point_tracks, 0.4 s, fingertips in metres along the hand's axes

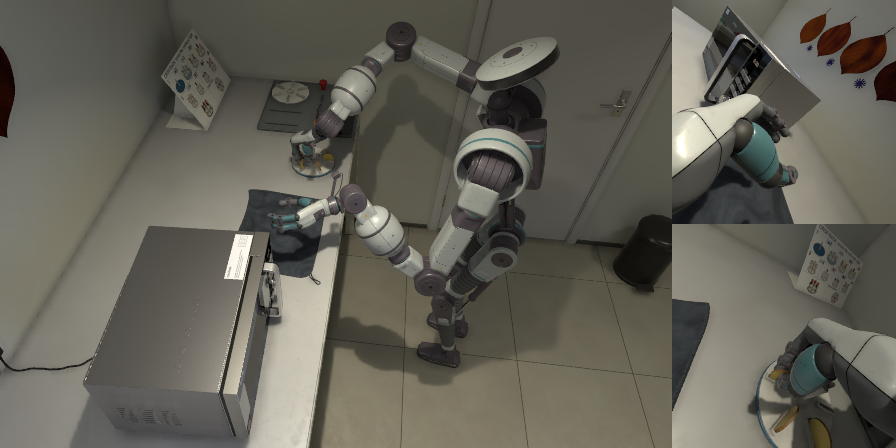R -135 -258 2119, -2 68 73, -80 -46 40, 0, tips 21 47 153, 33 66 155, 9 66 155. L -191 -43 1737, -90 -10 42, 37 -68 64, 56, tips 21 -20 153, 34 -96 154, 9 -96 154. Base. Camera 1439, 2 -68 -73
0: (301.0, 136.1, 2.031)
1: (303.7, 160.7, 2.115)
2: (299.9, 158.7, 2.123)
3 thumb: (0.021, 0.047, 0.153)
4 index: (0.033, 0.066, 0.155)
5 middle: (0.009, 0.066, 0.155)
10: (309.5, 213.4, 1.686)
11: (282.8, 202.7, 1.761)
12: (272.7, 217.7, 1.713)
13 thumb: (0.021, -0.020, 0.153)
14 index: (0.034, -0.096, 0.154)
15 middle: (0.009, -0.096, 0.154)
base: (0.000, 0.000, 0.000)

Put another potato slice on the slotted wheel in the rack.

0: (301.1, 136.9, 2.034)
1: (303.7, 161.4, 2.118)
2: (300.0, 159.4, 2.126)
3 thumb: (0.022, 0.058, 0.150)
4 index: (0.032, 0.060, 0.153)
5 middle: (0.008, 0.060, 0.152)
10: (309.5, 213.5, 1.686)
11: (282.8, 202.8, 1.761)
12: (272.7, 217.9, 1.712)
13 thumb: (0.022, -0.020, 0.153)
14 index: (0.034, -0.097, 0.154)
